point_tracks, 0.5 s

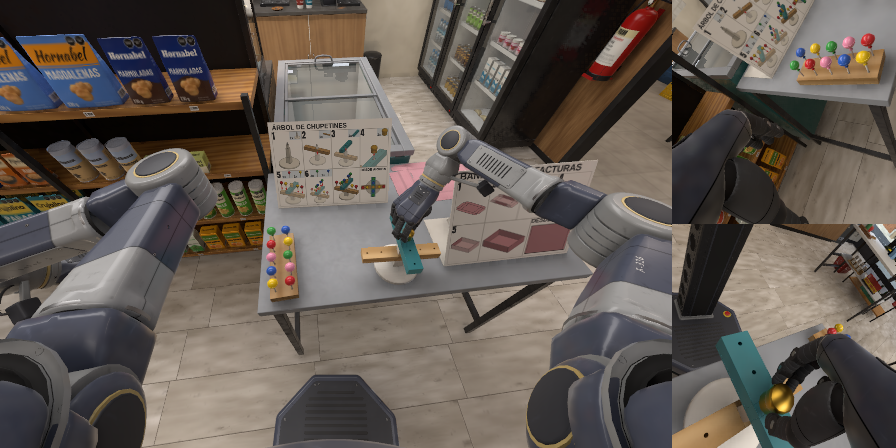R 190 22 646, 1 61 79, -77 51 -39, 26, tips 14 25 125, 24 67 126, 6 66 125, -10 40 66, -22 39 59. L -438 127 532, 0 62 79, -55 66 -52, 96, tips 15 12 123, 21 -106 124, 4 -106 125, -13 -107 122, -28 -104 102. Base. Head 0 52. Camera 1521, 0 -61 -79
0: (418.9, 200.2, 0.552)
1: (412.6, 226.8, 0.655)
2: (401.3, 236.0, 0.638)
3: (0.014, 0.025, 0.125)
4: (0.024, 0.067, 0.126)
5: (0.006, 0.066, 0.125)
6: (-0.010, 0.040, 0.066)
7: (-0.022, 0.039, 0.059)
10: (90.4, 252.6, 0.437)
11: (106.3, 303.4, 0.502)
12: (158.4, 261.7, 0.561)
13: (0.015, 0.012, 0.123)
14: (0.021, -0.106, 0.124)
15: (0.004, -0.106, 0.125)
16: (-0.013, -0.107, 0.122)
17: (-0.028, -0.104, 0.102)
base: (0.000, 0.000, 0.000)
head: (0.001, 0.908)

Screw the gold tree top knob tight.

0: (420.1, 200.8, 0.552)
1: (413.3, 233.3, 0.643)
2: (402.3, 230.6, 0.649)
3: (0.018, 0.050, 0.117)
4: (0.022, 0.054, 0.122)
5: (0.005, 0.057, 0.121)
6: (-0.010, 0.040, 0.060)
7: (-0.020, 0.040, 0.055)
10: (90.9, 252.5, 0.437)
11: (106.7, 303.3, 0.502)
12: (158.8, 261.6, 0.562)
